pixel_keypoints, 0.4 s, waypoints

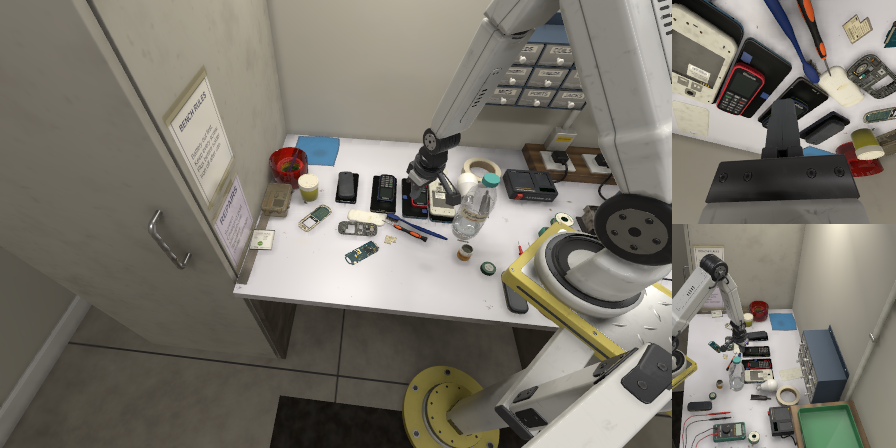R 204 -78 791, -6 52 85, -81 47 -35, 0. Camera 679, 0 -61 -79

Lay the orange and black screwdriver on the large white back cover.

R589423505579467504572477496
